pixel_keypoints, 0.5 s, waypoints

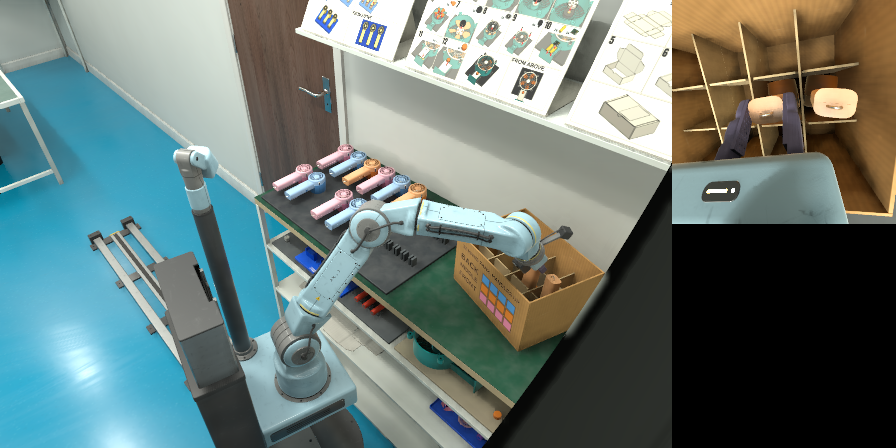R 509 108 1279, 56 44 70, 44 56 -70, 35. Base. Camera 1085, -7 -78 -63

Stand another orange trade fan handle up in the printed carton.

R687536501698561491704569510 B500500500
